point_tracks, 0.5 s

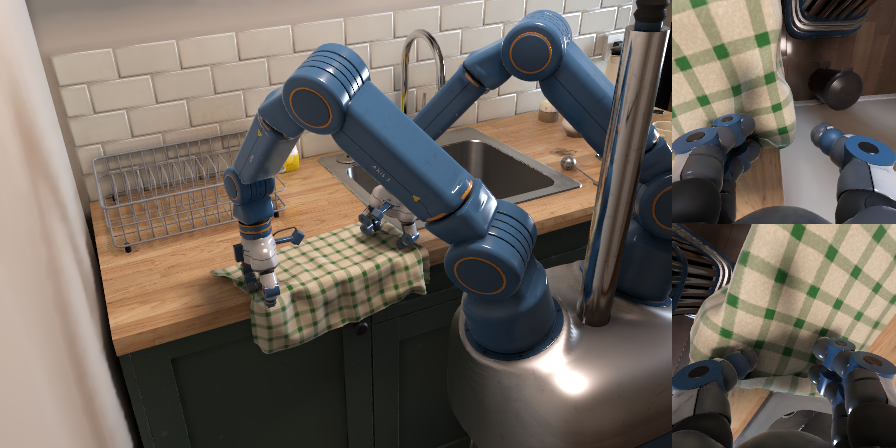R 112 20 1334, -14 79 59, -79 -45 42, 50, tips 0 -37 116, 15 36 117, -15 36 117. L -139 122 1182, 8 91 41, 39 35 -85, 50, tips 0 37 116, 15 -36 117, -15 -35 117. Camera 1604, -5 -88 -48
0: (397.8, 186.4, 1.263)
1: (399.9, 239.6, 1.319)
2: (373.3, 224.7, 1.349)
3: (0.000, -0.037, 0.116)
4: (0.015, 0.036, 0.117)
5: (-0.015, 0.036, 0.117)
10: (254.9, 230.2, 1.133)
11: (268.4, 294.6, 1.153)
12: (257.9, 278.6, 1.212)
13: (0.000, 0.037, 0.116)
14: (0.015, -0.036, 0.117)
15: (-0.015, -0.035, 0.117)

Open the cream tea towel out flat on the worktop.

0: (395.4, 185.7, 1.269)
1: (397.9, 238.8, 1.326)
2: (370.8, 223.6, 1.356)
3: (0.000, -0.038, 0.116)
4: (0.015, 0.037, 0.117)
10: (252.8, 227.2, 1.145)
11: (266.3, 291.0, 1.165)
12: (255.9, 275.4, 1.224)
14: (0.015, -0.035, 0.117)
15: (-0.015, -0.036, 0.117)
